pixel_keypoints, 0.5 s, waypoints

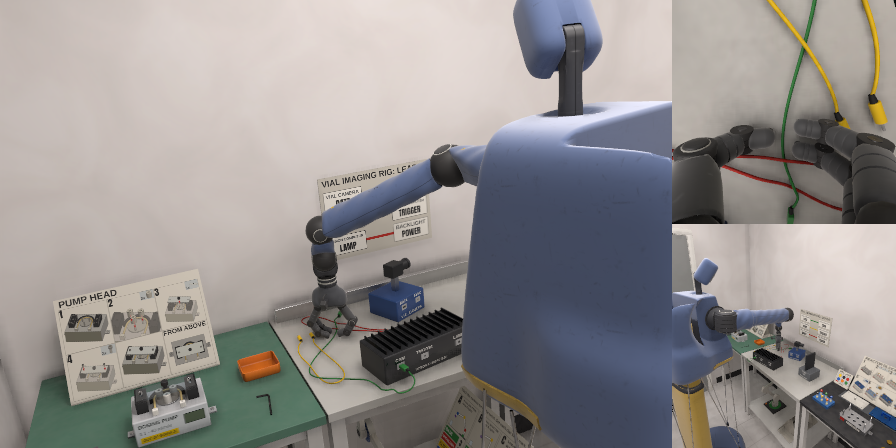R -5 356 1819, 12 95 29, -96 3 29, 20, tips 0 -22 158, 15 20 160, -15 21 160. Base. Camera 860, -11 -95 -29

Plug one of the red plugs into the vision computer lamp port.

R493614501501665502493665500t500506501i500493501m500493501 B500500500
